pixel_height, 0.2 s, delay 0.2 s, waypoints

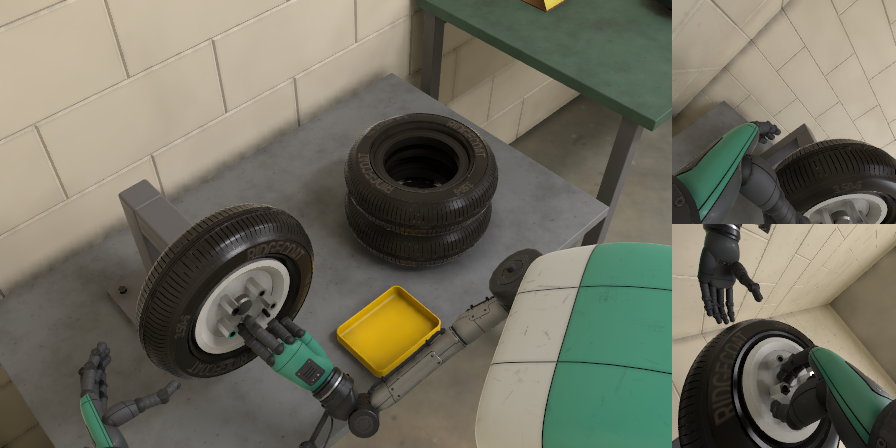R -168 981 669, -66 1 75, -33 -90 -28, 30, tips 15 25 124, 23 70 125, 6 69 125, -10 41 61, -21 39 55. L -329 934 576, 48 1 88, 88 -1 -48, 96, tips 15 21 118, 21 -115 119, 4 -115 120, -13 -116 117, -28 -113 96. Base. Camera 1208, -3 74 67, 100 4 0

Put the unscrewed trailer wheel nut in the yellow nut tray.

R254330227425501587501t500499500i500500500m500500500r500500503l500500502 L137365275500501501500t500499500i500500500m500501500r500500500l500501500 B500500500
